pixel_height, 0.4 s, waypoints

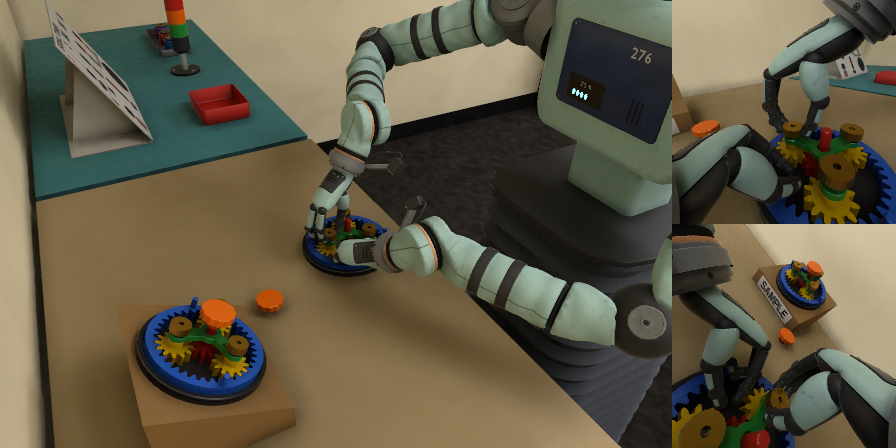R -11 567 738, 1 100 0, -73 1 -69, 19, tips 12 23 104, 18 55 105, 4 55 105. L 26 604 722, -6 73 68, 100 1 8, 0, tips 14 -31 104, 13 -49 105, 4 -36 63. Base. Camera 620, 0 60 80, 100 0 0

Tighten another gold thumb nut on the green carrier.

R328233052500482500505t500497500i500503500m500503500 L350258006499500499504t491503500i498496502m500500500 B500500500
